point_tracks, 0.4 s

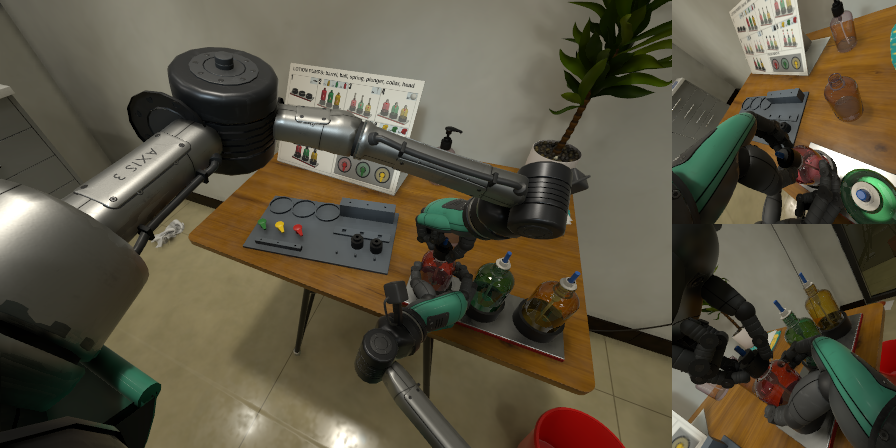R 194 85 558, 19 -50 85, 98 9 -17, 54, tips 15 9 124, 24 78 125, 6 79 126, -10 43 55, -22 42 50. L 186 42 518, 5 70 71, 45 62 -64, 22, tips 15 -27 124, 24 -65 125, 6 -64 125, -10 -43 56, -22 -42 51. Base. Head 27 39. Camera 1303, -5 -71 -71
0: (446.7, 317.5, 0.456)
1: (418.0, 266.1, 0.564)
2: (459.2, 270.6, 0.551)
3: (0.015, 0.009, 0.124)
4: (0.024, 0.078, 0.125)
5: (0.006, 0.079, 0.126)
6: (-0.010, 0.043, 0.055)
7: (-0.022, 0.042, 0.050)
10: (458.9, 194.4, 0.432)
11: (450.1, 255.7, 0.504)
12: (433.7, 239.5, 0.531)
13: (0.015, -0.027, 0.124)
14: (0.024, -0.065, 0.125)
15: (0.006, -0.064, 0.125)
16: (-0.010, -0.043, 0.056)
17: (-0.022, -0.042, 0.051)
base: (0.000, 0.000, 0.000)
head: (0.470, 0.679)

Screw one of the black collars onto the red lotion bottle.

0: (446.6, 317.5, 0.456)
1: (422.0, 266.5, 0.562)
2: (454.9, 270.2, 0.552)
3: (0.015, 0.023, 0.123)
4: (0.023, 0.070, 0.124)
5: (0.006, 0.072, 0.124)
6: (-0.010, 0.044, 0.055)
7: (-0.021, 0.041, 0.051)
10: (456.2, 195.4, 0.435)
11: (439.8, 253.9, 0.511)
12: (440.9, 242.4, 0.529)
13: (0.016, -0.041, 0.121)
14: (0.023, -0.058, 0.123)
15: (0.006, -0.058, 0.122)
16: (-0.011, -0.043, 0.056)
17: (-0.021, -0.041, 0.052)
